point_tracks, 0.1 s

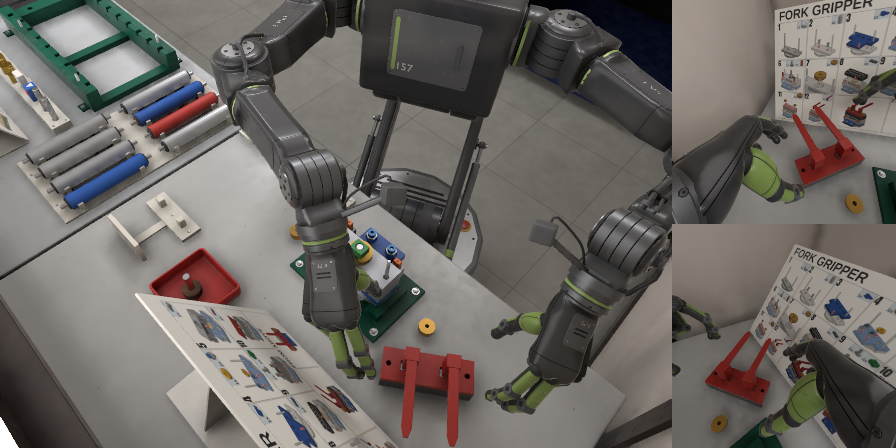R 46 143 678, 43 59 69, -19 80 -57, 96, tips 15 -12 123, 24 106 124, 7 106 126, -10 40 66, -22 39 60. L 219 187 669, -44 45 78, 18 -81 56, 73, tips 15 -2 125, 24 -91 125, 6 -91 125, -10 -40 66, -22 -39 59. Base. Camera 757, 1 -58 -81
0: (330.8, 283.6, 0.595)
1: (375.0, 290.7, 0.711)
2: (362.2, 369.7, 0.645)
3: (0.015, -0.012, 0.123)
4: (0.024, 0.106, 0.124)
5: (0.007, 0.106, 0.126)
6: (-0.010, 0.040, 0.066)
7: (-0.022, 0.039, 0.060)
10: (571.0, 338.9, 0.575)
11: (498.4, 330.4, 0.695)
12: (498.7, 397.7, 0.642)
13: (0.015, -0.002, 0.125)
14: (0.024, -0.091, 0.125)
15: (0.006, -0.091, 0.125)
16: (-0.010, -0.040, 0.066)
17: (-0.022, -0.039, 0.059)
base: (0.000, 0.000, 0.000)

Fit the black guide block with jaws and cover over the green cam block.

0: (336.6, 294.1, 0.602)
1: (379.4, 299.4, 0.717)
2: (367.3, 378.5, 0.651)
3: (0.015, -0.012, 0.124)
4: (0.024, 0.105, 0.124)
6: (-0.010, 0.040, 0.065)
7: (-0.021, 0.039, 0.060)
10: (570.9, 338.5, 0.575)
11: (498.4, 330.2, 0.695)
12: (498.7, 397.4, 0.642)
13: (0.015, -0.002, 0.124)
17: (-0.021, -0.039, 0.059)
